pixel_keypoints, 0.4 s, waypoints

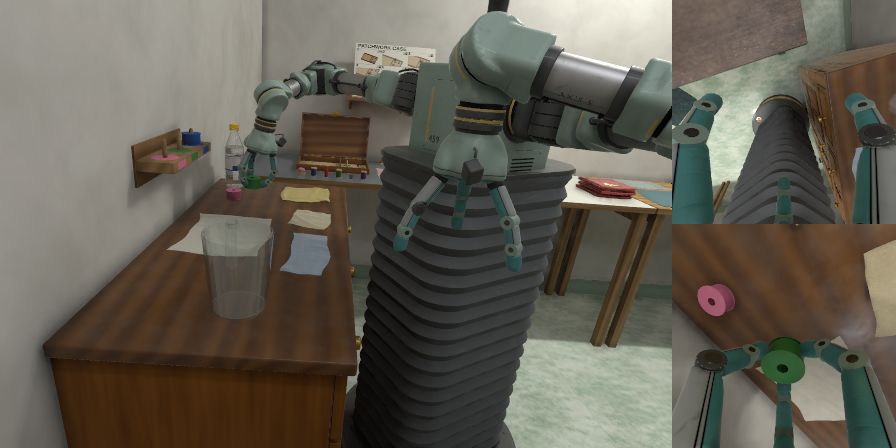R -240 -127 1197, -28 89 35, 43 44 -79, 42, tips 0 -28 146, 25 15 146, -26 15 146. L 167 22 573, -7 93 35, -97 2 -24, 142, tips 0 82 147, 71 -41 147, -71 -41 147. Base. Camera 565, 7 -93 -35

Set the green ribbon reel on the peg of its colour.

R397305396386370394391377402t500515494i481489491m520489491 L634394499564525499669520499
